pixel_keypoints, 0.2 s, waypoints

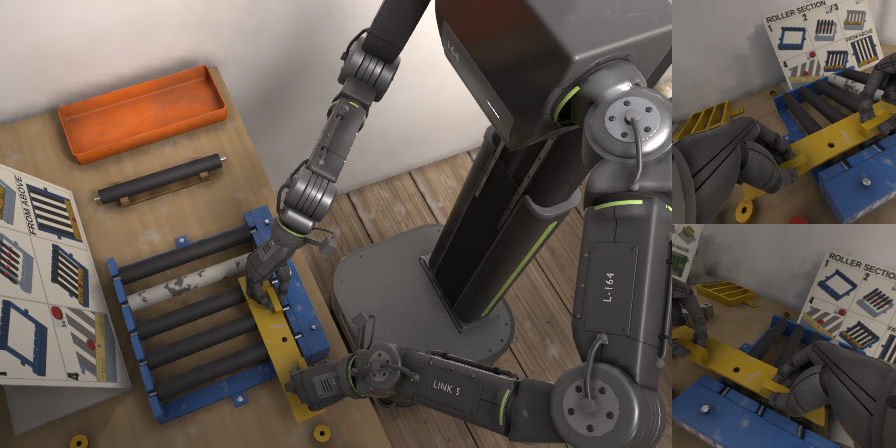R -107 127 1088, 10 77 63, -91 32 -25, 9, tips 13 28 105, 20 49 106, 6 49 105, -8 36 47, -18 35 43. L -50 240 1032, -23 10 97, 91 -33 25, 8, tips 13 -28 104, 21 -48 106, 6 -49 105, -9 -36 47, -18 -35 42. Base. Camera 1905, 7 -48 -88

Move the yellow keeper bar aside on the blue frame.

R425531500446604500428615499t500500500i500502500m500502500r500499500l500500500 L483735500474715499462722501t501486495i498510496m500502499r500500500l501501501 B500500500
